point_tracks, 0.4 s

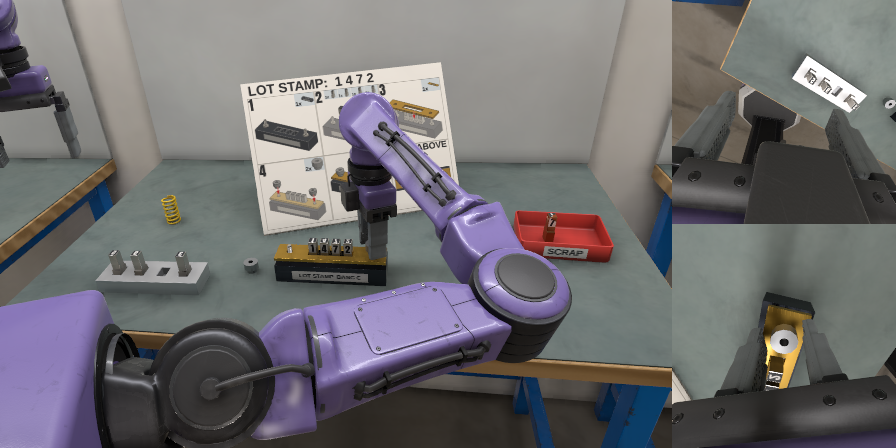R 61 32 815, 6 85 53, 27 49 -83, 38. L -459 -110 754, 6 85 52, 97 -17 19, 94. Camera 519, -5 -85 -52
0: (370.0, 177.8, 0.752)
1: (366.1, 233.6, 0.839)
2: (377.6, 251.9, 0.791)
10: (5.5, 72.6, 0.692)
11: (76.3, 146.2, 0.765)
12: (-3.7, 157.1, 0.744)

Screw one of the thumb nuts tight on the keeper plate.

0: (370.1, 177.3, 0.752)
1: (366.9, 234.3, 0.836)
2: (376.9, 250.2, 0.794)
10: (5.6, 72.6, 0.692)
11: (76.4, 146.2, 0.765)
12: (-3.6, 157.1, 0.744)
